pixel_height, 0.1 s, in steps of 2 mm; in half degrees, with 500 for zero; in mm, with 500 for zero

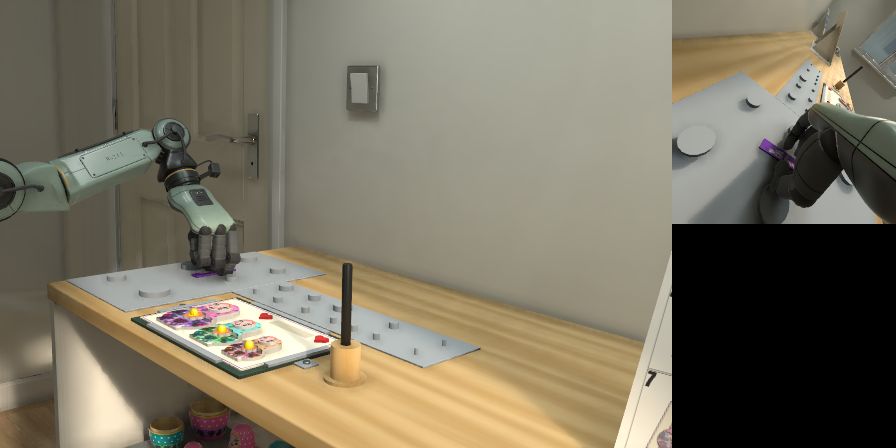R -216 337 1315, -2 100 3, 68 3 -73, 11, tips 22 35 129, 23 78 131, 8 52 89, -13 49 79. Camera 1140, 0 18 98, 100 -3 0

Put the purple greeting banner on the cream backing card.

R212274400500500500493t500505500i501495500m499500500r500500500
